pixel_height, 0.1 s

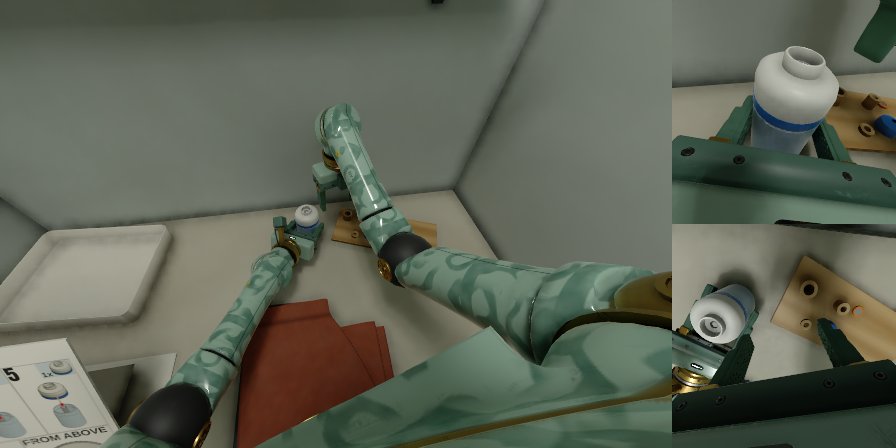R 5 472 469, 0 100 0, 89 0 45, 76. L -78 559 459, 32 30 90, 94 0 -33, 63. Base. Camera 600, 0 77 64, 100 0 0

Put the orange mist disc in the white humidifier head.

R355201115500487500500 L308223041500500500490 B500500500
